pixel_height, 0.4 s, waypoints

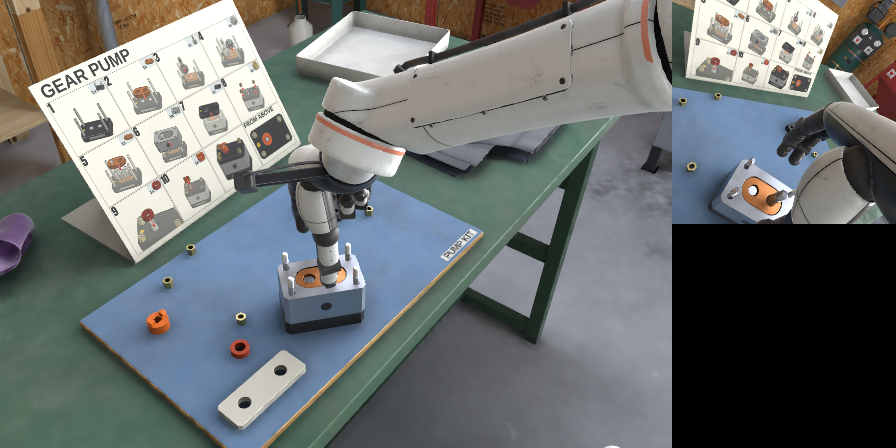R -24 570 636, 1 100 0, -22 0 98, 86, tips 21 13 177, 34 120 178, 9 120 178, -14 57 94, -31 56 85. Base. Camera 708, 0 64 77, 100 0 0

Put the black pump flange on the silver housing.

R311195166500479500499t500500500i500501500m500500500r500500500l500500500
